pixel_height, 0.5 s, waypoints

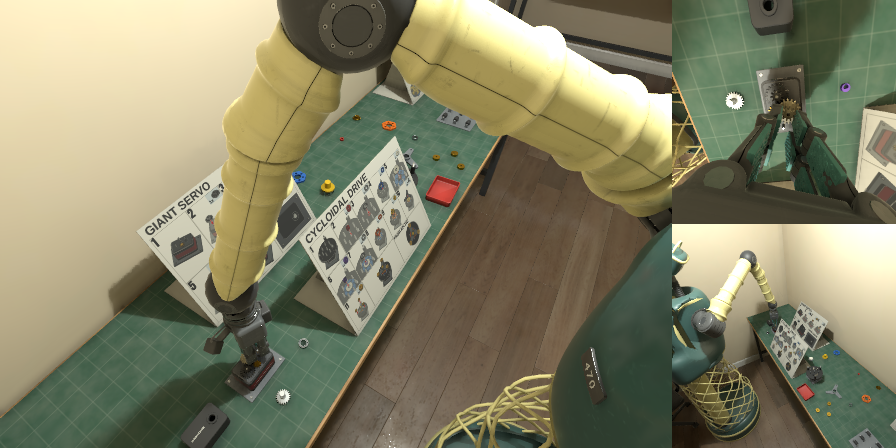R -177 789 363, 0 100 0, -55 0 84, 16. Base. Camera 880, 0 74 67, 100 1 0

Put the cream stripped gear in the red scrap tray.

R252288284500454500484
